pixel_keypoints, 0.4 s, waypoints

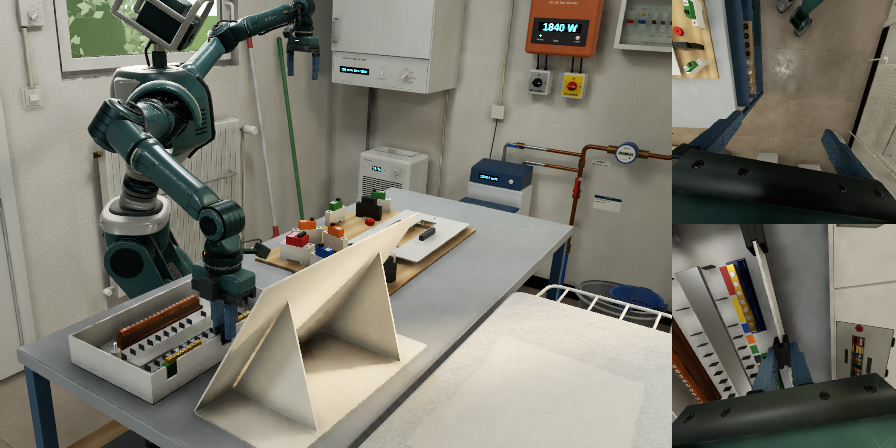R -201 190 1123, -4 94 34, 84 21 -50, 17. L -110 -493 2048, -4 94 33, -70 -26 67, 110. Base. Camera 624, 4 -94 -34

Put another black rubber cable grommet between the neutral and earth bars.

R388576505383662503395669507 L466219500 B500500500
